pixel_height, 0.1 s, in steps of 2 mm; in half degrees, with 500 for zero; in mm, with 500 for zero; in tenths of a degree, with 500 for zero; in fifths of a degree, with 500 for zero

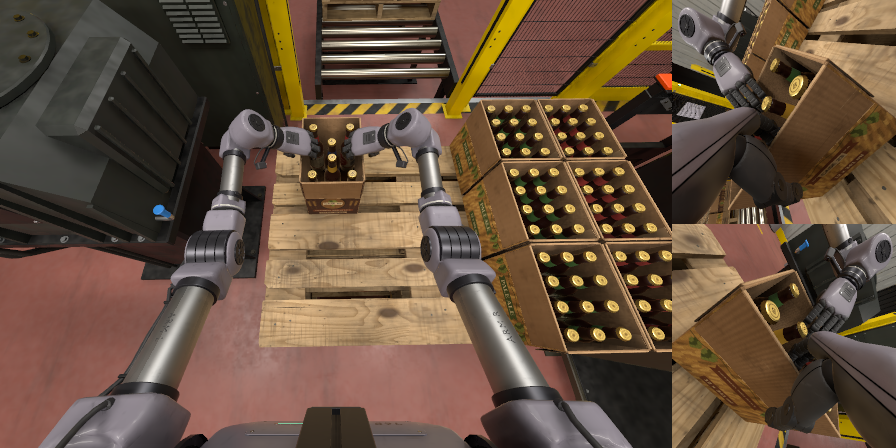R 84 621 491, 0 91 41, -100 1 -3, 52, tips 15 13 124, 24 80 126, 5 81 125, -14 80 121, -35 81 110. L -113 620 490, -1 91 41, -100 0 -1, 52, tips 14 -14 124, 24 -80 126, 5 -81 126, -14 -80 122, -35 -81 109. Base. Head 0 69. Camera 1399, 0 93 36, 100 0 0

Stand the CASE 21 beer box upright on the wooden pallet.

R360152395500500500501t500499500i500499500m500500500r500501500l500500500 L301152396500500500501t500500500i500499500m500500500r500500500l500500500 B500500500
